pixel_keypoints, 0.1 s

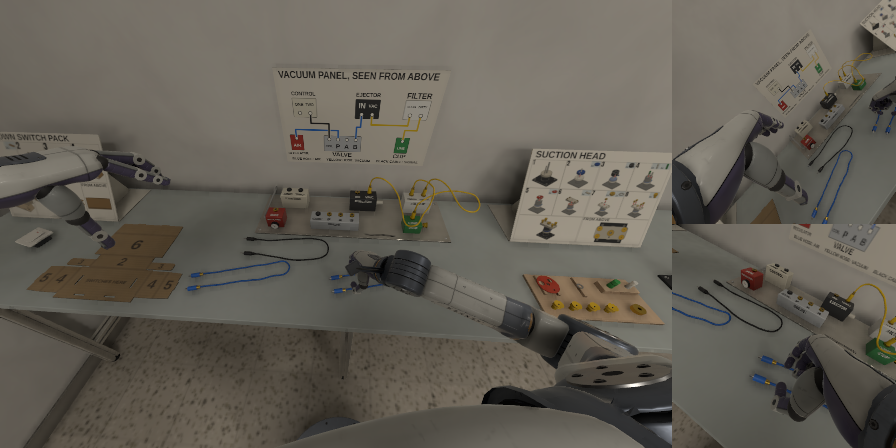R 41 153 635, -34 70 63, -14 -70 70, 12, tips 18 27 107, 17 66 108, 6 43 74, -10 40 66, -21 40 59. L -309 -24 358, 16 43 89, -42 84 -34, 96, tips 15 12 123, 21 -106 124, 4 -106 125, -13 -107 122, -28 -104 102. Base. Head -13 46. Camera 617, 0 -70 -72

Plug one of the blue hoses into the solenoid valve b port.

R533547510514594507512579507t500500500i500500500m500500499r500500500l500500500 L197393503271524502324431502 B500500500 E500500
